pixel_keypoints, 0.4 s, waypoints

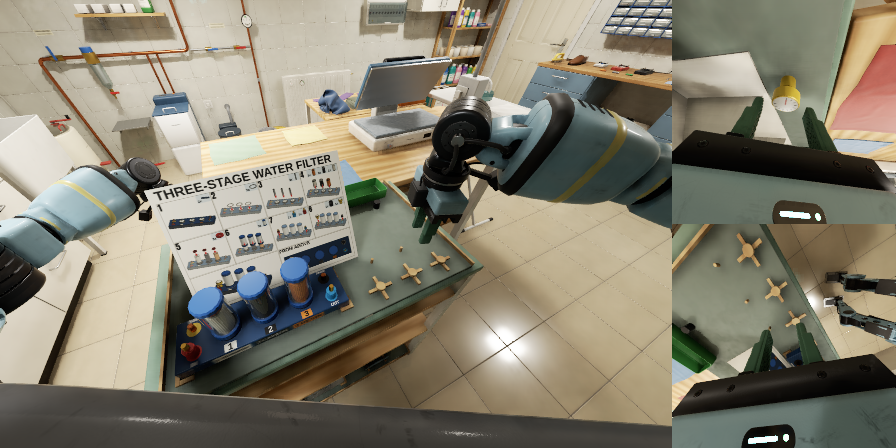R 177 13 464, 0 71 71, 6 71 -71, 34. L -367 13 659, 50 60 62, -4 -70 71, 56. Base. Head 3 45. Camera 1394, 0 -71 -71

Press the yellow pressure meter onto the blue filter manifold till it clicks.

R603435501 L340474521380503505375522533 B500500500
